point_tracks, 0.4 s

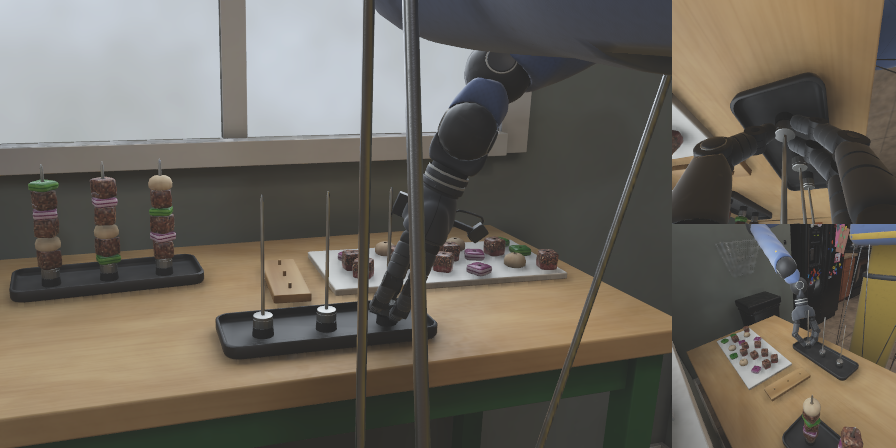R 76 110 1034, -38 89 26, -8 25 -97, 15, tips 0 -21 176, 15 17 177, -15 16 177. Camera 414, 2 -97 -26
0: (422.5, 225.4, 1.002)
1: (388.0, 295.4, 1.051)
2: (387.9, 304.1, 1.017)
3: (0.000, -0.021, 0.176)
4: (0.015, 0.017, 0.177)
5: (-0.015, 0.016, 0.177)

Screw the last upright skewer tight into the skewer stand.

0: (418.2, 231.3, 0.972)
1: (393.0, 298.3, 1.038)
2: (384.3, 301.9, 1.023)
3: (0.000, -0.001, 0.168)
4: (0.015, 0.003, 0.172)
5: (-0.015, 0.005, 0.172)
